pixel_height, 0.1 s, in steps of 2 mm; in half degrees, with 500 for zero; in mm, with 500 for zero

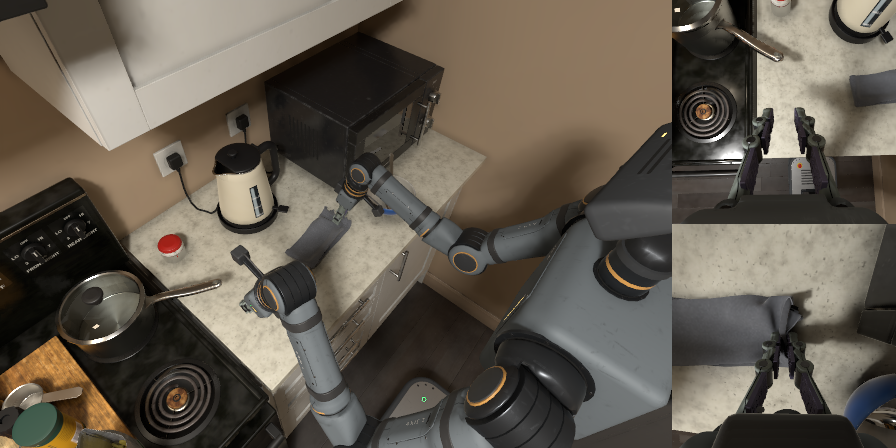R 45 883 745, -24 96 11, 56 5 83, 8. L -138 715 383, -39 84 37, 65 -3 76, 28. Camera 1816, 3 78 63, 100 -4 0

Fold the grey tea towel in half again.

R338217465500500500498 L253297550
